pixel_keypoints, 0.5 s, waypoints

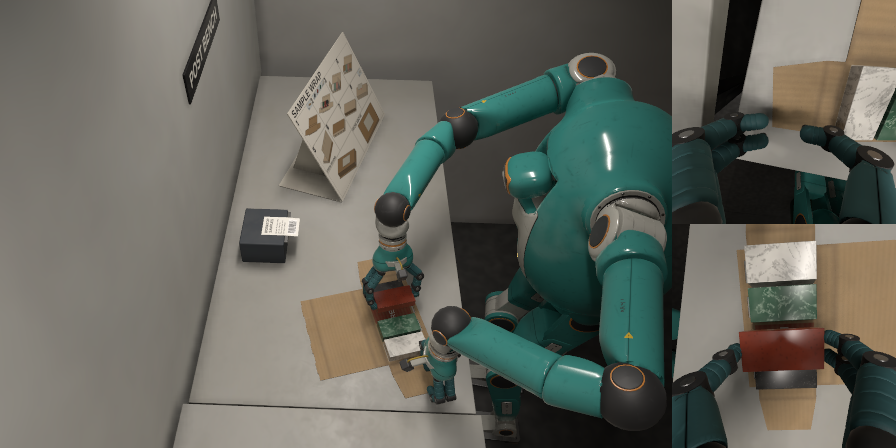R 131 165 1309, 6 83 55, -97 18 -17, 86, tips 0 -54 146, 12 49 147, -12 49 147. L 200 326 1199, -2 62 79, -25 -77 59, 30, tips 0 24 129, 12 -23 130, -12 -23 130. Base. Camera 1141, 1 -67 -74

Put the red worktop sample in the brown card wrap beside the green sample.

R554552507573608506537620508t500508500i500494500m500495500 L603693500589712501599749498t500500500i500500500m500500500 B500500500
